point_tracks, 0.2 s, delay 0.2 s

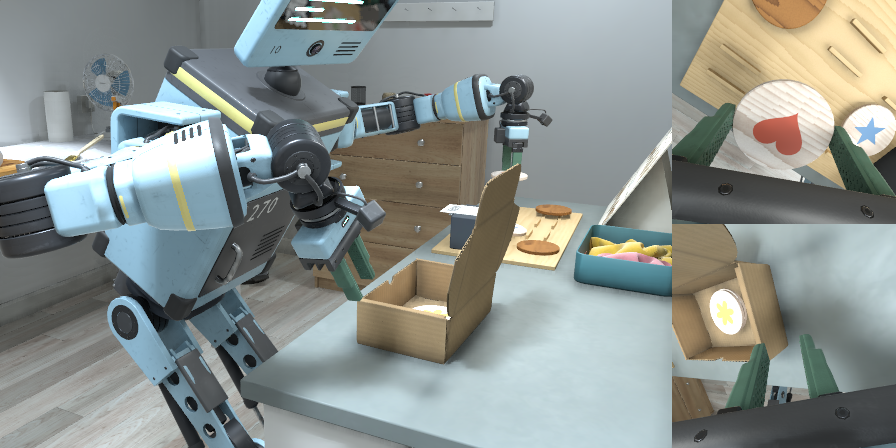R 31 77 895, 37 76 54, -44 65 -62, 30. L 442 -130 1689, 0 96 27, -2 27 -96, 89. Base. Camera 447, 1 -96 -27
0: (324.3, 212.0, 0.830)
1: (365.7, 267.4, 0.911)
2: (350.1, 293.9, 0.880)
10: (513.1, 124.3, 1.657)
11: (514.6, 176.1, 1.637)
12: (504.7, 167.8, 1.741)
base: (0.000, 0.000, 0.000)

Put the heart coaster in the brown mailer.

10: (508.6, 128.0, 1.577)
11: (508.9, 182.3, 1.559)
12: (501.0, 173.5, 1.659)
